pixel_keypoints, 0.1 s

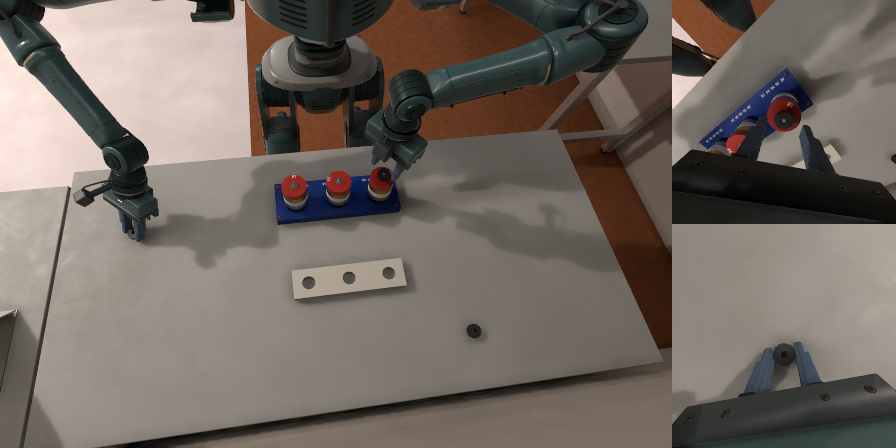R -466 17 811, -29 73 62, -84 -50 20, 29. L 107 -122 752, -5 39 92, 72 65 -24, 46. Base. Camera 787, 3 -39 -92

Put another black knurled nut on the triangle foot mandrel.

R293441466304511470292499467 L561359497563419505534406491 B500500500
